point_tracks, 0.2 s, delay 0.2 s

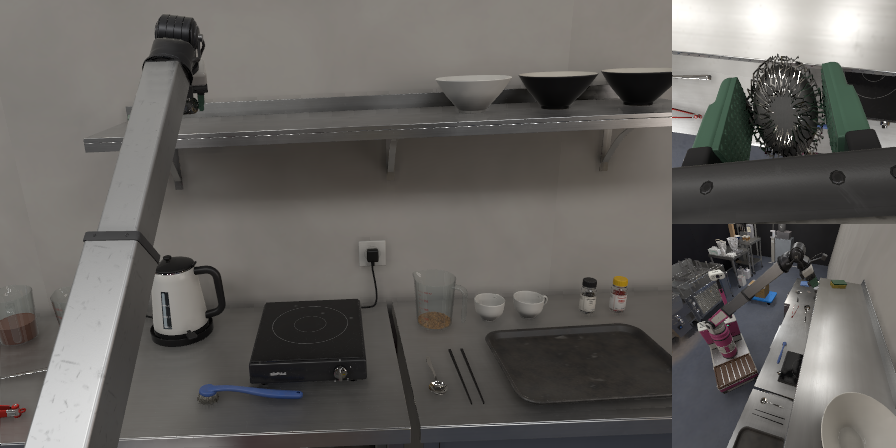R -335 -273 1227, -13 54 83, 97 -12 23, 49. Camera 804, -4 -95 -32
0: (180.1, 59.3, 1.127)
1: (169.8, 102.5, 1.220)
2: (201.6, 100.4, 1.235)

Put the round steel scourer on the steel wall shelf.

0: (198.4, 62.8, 1.208)
1: (189.1, 102.9, 1.302)
2: (217.4, 101.1, 1.315)
